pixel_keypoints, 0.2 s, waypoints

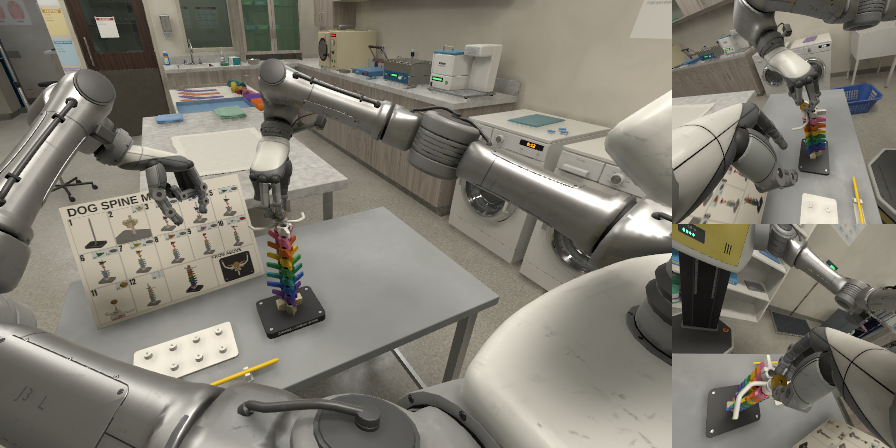R -121 -31 713, 0 86 52, -22 51 -83, 16, tips 16 35 134, 26 66 135, 7 67 135, -11 44 64. L -279 -23 640, 28 90 32, -56 43 -71, 21, tips 14 -24 134, 17 -76 136, 7 -47 80, -11 -43 71. Base. Camera 1394, 0 -86 -51

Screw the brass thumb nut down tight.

R437396500445474491441481509t503532486i497484494m499483493r500501498 L326389500344488497364473503t500500500i500500500m500500500r500500500 B500500500
